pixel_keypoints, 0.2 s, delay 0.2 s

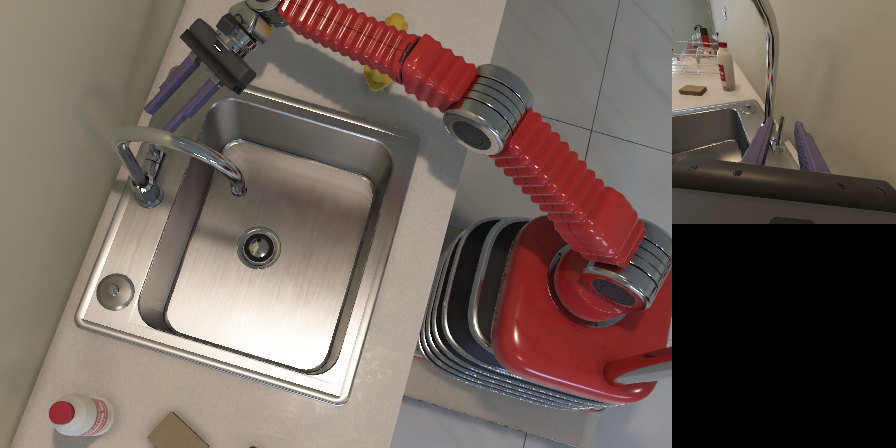R -296 -182 1313, -70 70 13, -68 -71 18, 37. Camera 2299, 5 -27 -96

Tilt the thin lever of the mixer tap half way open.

R359294507320383507303354506
